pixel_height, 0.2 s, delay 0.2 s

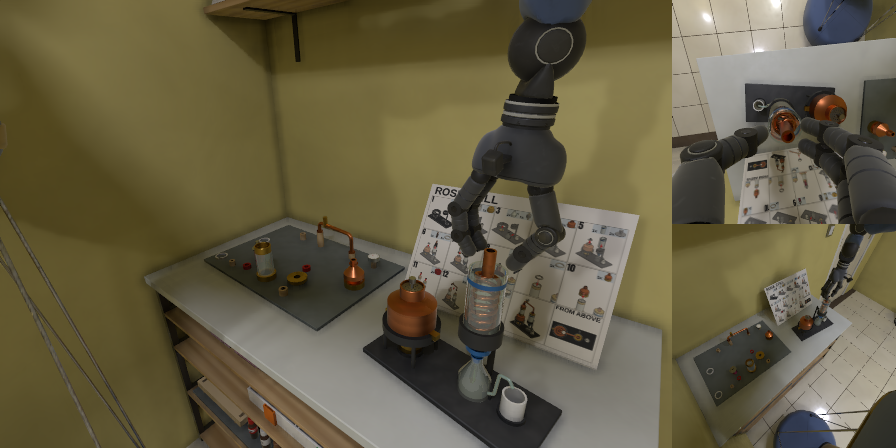R 219 244 460, -8 100 4, -62 -9 78, 40, tips 0 -32 176, 15 31 178, -15 30 178. Base. Camera 535, -2 38 92, 100 5 0

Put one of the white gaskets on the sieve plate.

R482235310500500500504t500498500i500502500m500503500 B500500500
